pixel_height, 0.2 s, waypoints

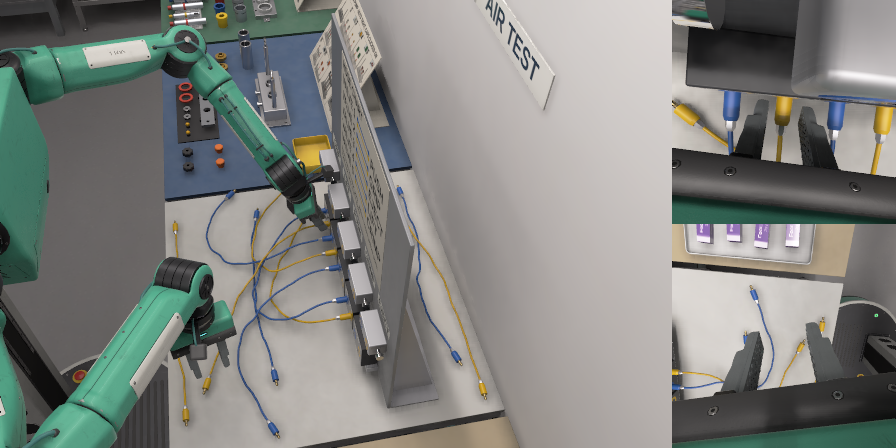R -219 1022 554, 8 99 -15, -90 1 -44, 40. L -36 1281 1118, 42 91 5, 12 0 -99, 29. Base. Camera 1355, 0 76 65, 100 0 0

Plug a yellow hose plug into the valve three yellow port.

R210364333 L318218083
